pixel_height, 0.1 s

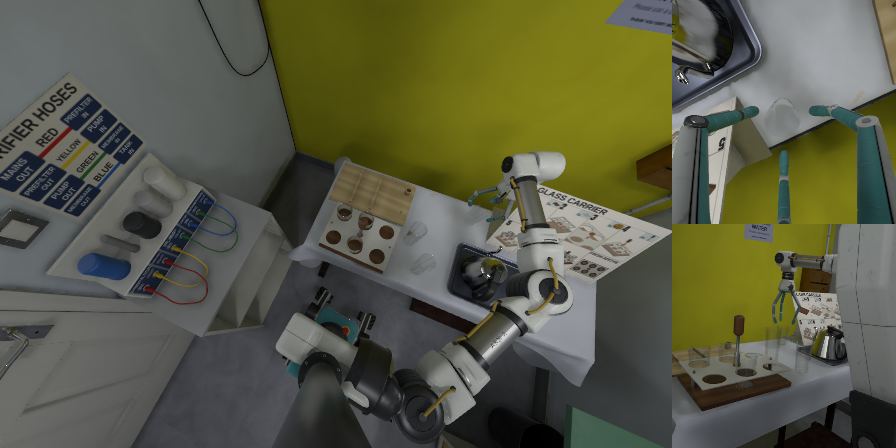R 589 870 402, 0 100 0, -17 0 99, 87, tips 0 -50 200, 43 25 199, -43 25 200. Base. Camera 994, -1 93 36, 100 1 0

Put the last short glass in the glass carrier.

R482209111500500500501t500500500i500500500m500500500 B500500500
